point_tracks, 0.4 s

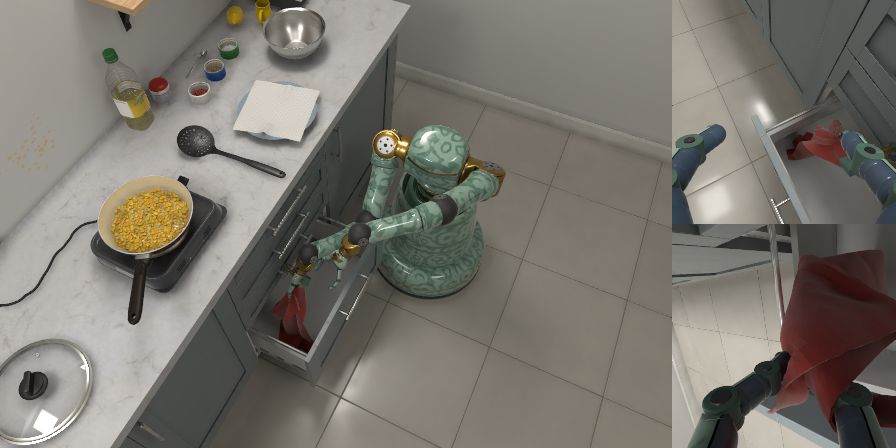R -153 241 1849, -37 84 40, 42 -24 88, 0, tips 0 0 96, 0 7 99. L -34 153 1581, -58 71 40, -54 -70 47, 59, tips 0 35 96, 0 -35 97. Camera 2193, -3 -54 -84
0: (301.8, 266.3, 1.801)
1: (287.7, 296.2, 1.840)
2: (290.7, 294.1, 1.858)
3: (0.000, 0.000, 0.096)
4: (0.000, 0.007, 0.099)
10: (347.7, 247.2, 1.534)
11: (315.7, 266.2, 1.600)
12: (330.4, 286.8, 1.563)
13: (0.000, 0.035, 0.096)
14: (0.000, -0.035, 0.097)

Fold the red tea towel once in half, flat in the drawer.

0: (302.3, 265.2, 1.802)
1: (288.2, 295.0, 1.842)
2: (291.2, 292.9, 1.860)
3: (0.000, 0.020, 0.083)
4: (0.000, -0.026, 0.074)
10: (347.6, 247.3, 1.534)
11: (315.6, 266.2, 1.600)
12: (330.4, 286.9, 1.563)
